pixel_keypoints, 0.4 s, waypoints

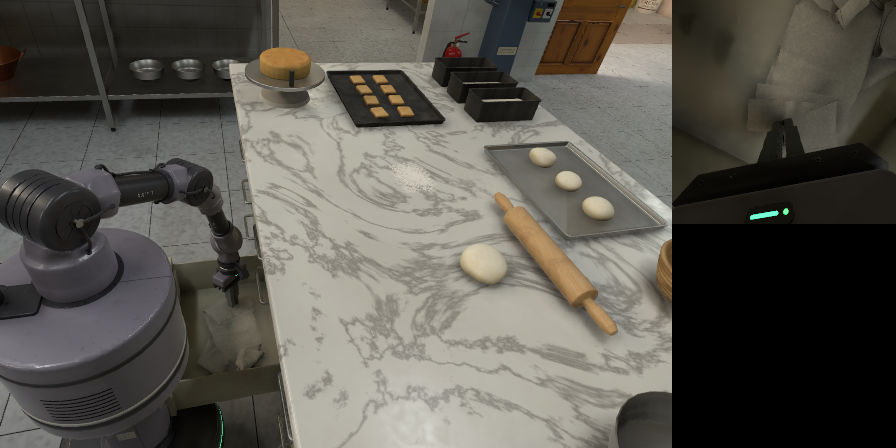R -349 263 1475, -6 82 57, -50 46 -73, 8. Camera 1533, 9 -75 -65

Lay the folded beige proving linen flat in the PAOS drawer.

R393571495400607498392617493
